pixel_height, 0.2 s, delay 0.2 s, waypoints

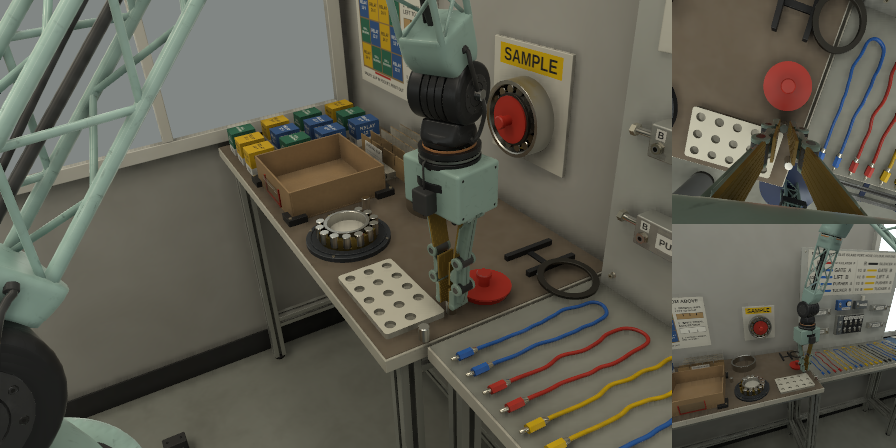R 125 601 791, 0 100 0, 56 0 -83, 17. Camera 646, -5 50 87, 99 11 0

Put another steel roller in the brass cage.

R450280063500500500492
